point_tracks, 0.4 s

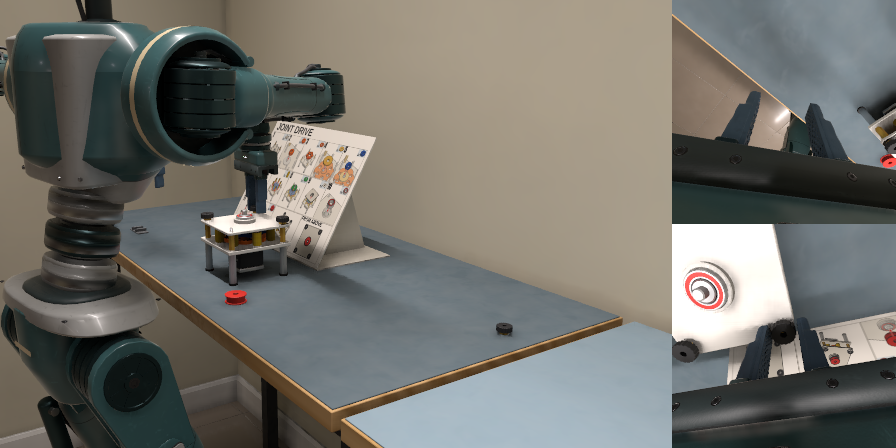R -167 -38 1534, 0 97 24, -55 -20 81, 29. L -412 -94 1593, 0 97 24, 89 11 -44, 50. Base. Camera 455, 0 -97 -24
0: (254.1, 148.4, 1.505)
1: (261.2, 207.0, 1.514)
2: (250.5, 202.9, 1.553)
10: (143.7, 125.1, 1.564)
11: (160.0, 181.2, 1.578)
12: (135.1, 178.7, 1.609)
base: (0.000, 0.000, 0.000)

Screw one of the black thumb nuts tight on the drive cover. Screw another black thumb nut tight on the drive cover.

0: (254.1, 148.7, 1.505)
1: (260.5, 207.0, 1.516)
2: (251.2, 203.4, 1.551)
